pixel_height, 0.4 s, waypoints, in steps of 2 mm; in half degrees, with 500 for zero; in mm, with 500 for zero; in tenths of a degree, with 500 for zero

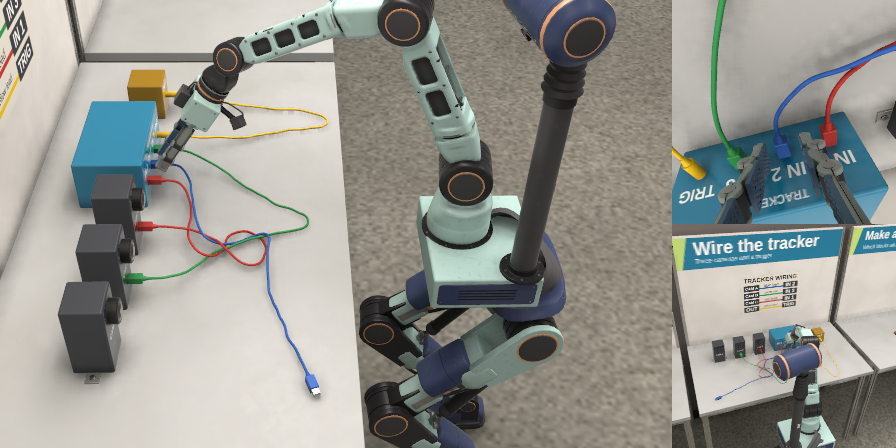R -332 1057 1457, -56 83 -2, 4 0 -100, 36. Base. Camera 1988, 1 65 76, 100 -2 0

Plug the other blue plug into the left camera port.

R203175483500449499500 B500500500
